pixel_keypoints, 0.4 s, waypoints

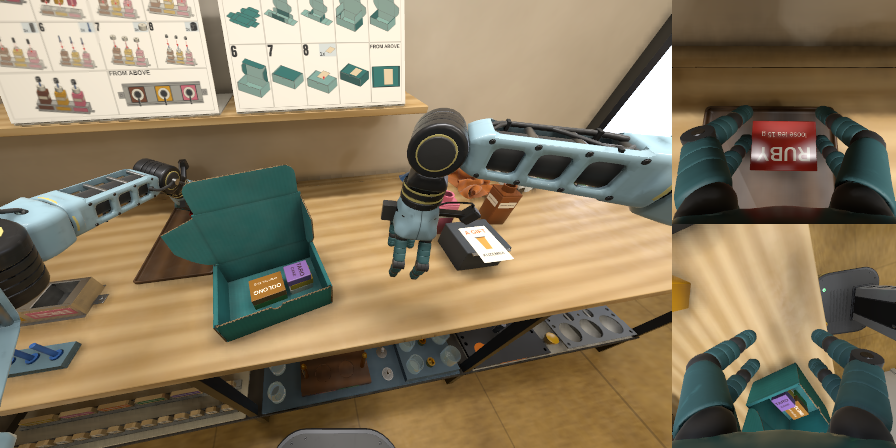R 127 61 428, 0 73 68, -14 67 -73, 57, tips 19 -36 131, 19 36 131, -19 36 131, -19 -36 131. L -431 -72 729, -11 17 98, 99 -10 13, 64, tips 19 40 131, 19 -40 131, -19 -43 131, -19 44 131. Base. Head 0 43. Camera 496, 0 -73 -68

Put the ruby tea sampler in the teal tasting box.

R580472495564526492567570501t500500500i500500500m500499500r500500500 L298430282352442321317436326t500500500i500500500m500510499r500490500 B500500500
